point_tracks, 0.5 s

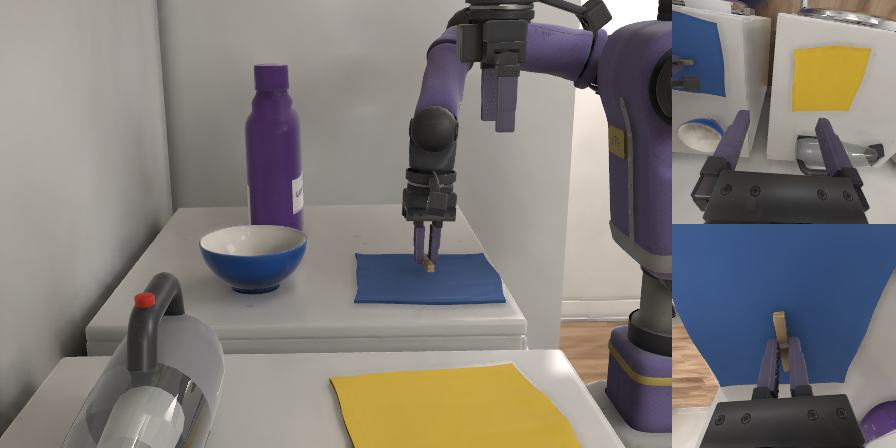R 128 43 1114, -3 97 25, -99 0 -11, 9. L 163 -111 795, 2 96 27, 0 27 -96, 68. Camera 381, -2 -96 -27
0: (430.2, 170.3, 1.084)
1: (435.0, 253.5, 1.116)
2: (414.7, 253.5, 1.112)
10: (500.9, -10.2, 0.762)
11: (505.3, 119.5, 0.752)
12: (488.1, 107.7, 0.837)

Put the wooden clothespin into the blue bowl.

0: (434.1, 147.3, 1.082)
1: (422.9, 231.4, 1.111)
2: (410.7, 230.4, 1.102)
10: (500.9, -10.2, 0.763)
11: (505.2, 119.4, 0.753)
12: (488.0, 107.6, 0.837)
